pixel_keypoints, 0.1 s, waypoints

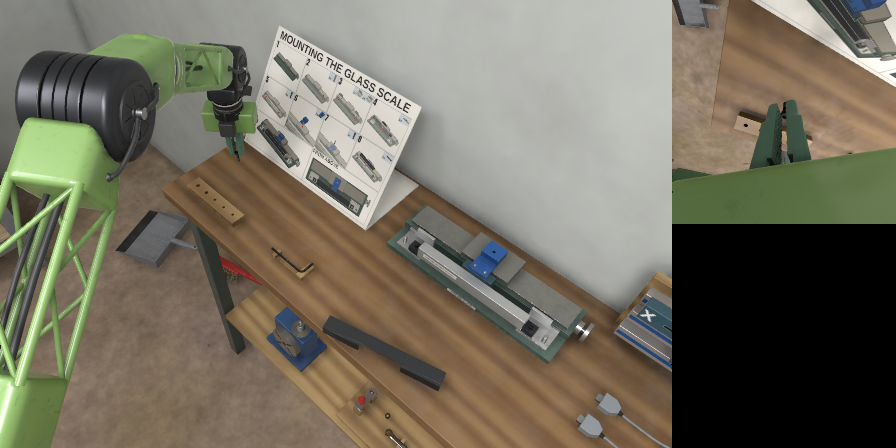R -230 -163 1276, 0 62 78, 100 6 -5, 8. Base. Camera 1851, 0 -62 -78

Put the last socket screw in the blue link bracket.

R421347479423406480432407480 B500500500
